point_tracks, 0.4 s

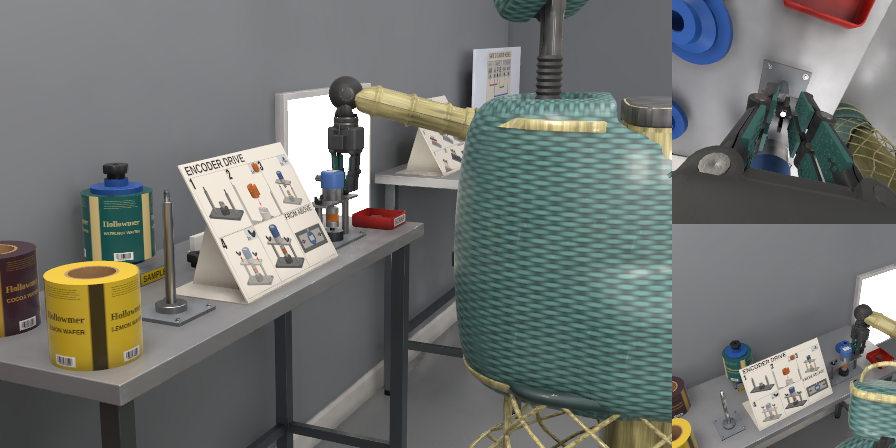R 25 -102 2328, 0 98 20, 89 9 -45, 22. Camera 519, 0 -98 -21
0: (344.9, 136.3, 2.304)
1: (337.5, 182.5, 2.337)
2: (352.1, 183.7, 2.318)

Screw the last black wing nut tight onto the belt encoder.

0: (344.9, 134.1, 2.302)
1: (337.4, 180.4, 2.336)
2: (352.1, 181.5, 2.317)
